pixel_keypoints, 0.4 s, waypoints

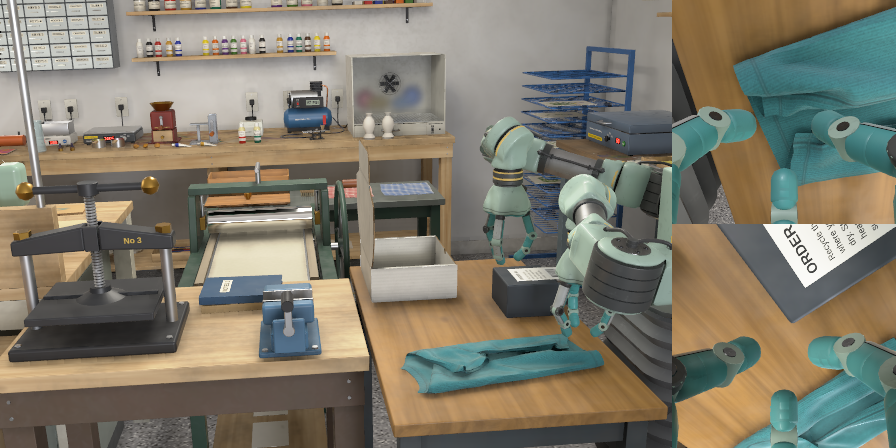R 350 63 1513, 3 96 27, 48 22 -85, 34, tips 0 -25 147, 22 13 146, -22 13 147. L 447 187 1346, 3 96 26, -89 14 -43, 40, tips 0 28 147, 24 -14 147, -24 -14 147. Base. Camera 622, -3 -96 -27

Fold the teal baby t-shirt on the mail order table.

R669460500659540498675549502t500500500i500500500m500500500 L740576516720669521752663511t500500500i500500500m500500500
